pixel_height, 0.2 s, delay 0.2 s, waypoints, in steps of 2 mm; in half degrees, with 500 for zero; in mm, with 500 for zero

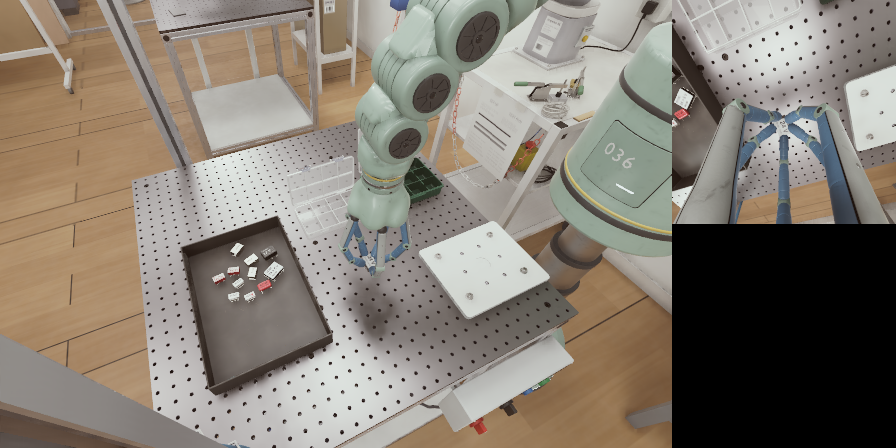R 65 520 349, 0 100 0, 64 0 -77, 21, tips 0 -16 191, 11 -4 190, 7 10 191, -12 17 190, -16 -5 192. Camera 1494, 0 77 64, 100 0 0

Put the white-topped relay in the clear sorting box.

R351219487501503500485t500509497i489503496m494492496r507490496l518506493
